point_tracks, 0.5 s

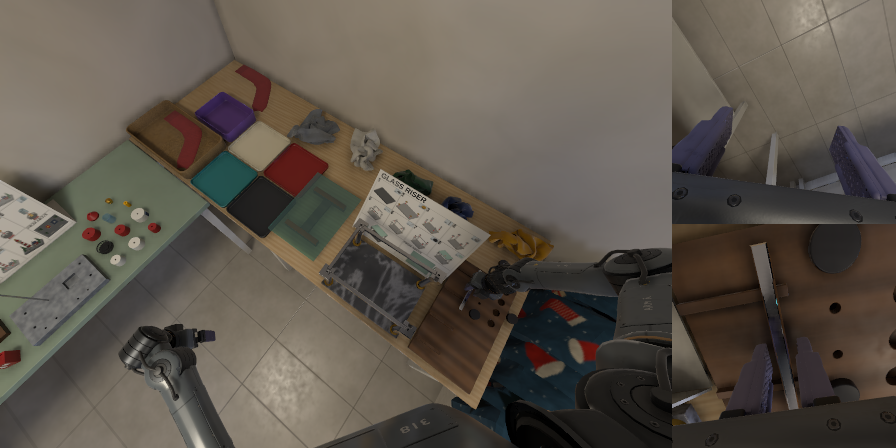R 518 249 961, 0 38 92, 80 55 -23, 26. L -420 349 747, 0 38 92, -96 27 -11, 94. Base. Head -17 68. Camera 1028, 0 -38 -92
0: (489.1, 283.5, 0.850)
1: (465.8, 284.9, 0.966)
2: (477.0, 292.3, 0.955)
10: (168.2, 343.2, 0.636)
11: (173.1, 347.2, 0.741)
12: (212.4, 334.7, 0.754)
base: (0.000, 0.000, 0.000)
head: (-0.301, 1.179)

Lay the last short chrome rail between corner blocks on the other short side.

0: (487.9, 283.6, 0.857)
1: (468.0, 287.0, 0.970)
2: (472.9, 290.2, 0.966)
10: (168.3, 343.3, 0.636)
11: (173.2, 347.3, 0.741)
12: (212.5, 334.7, 0.754)
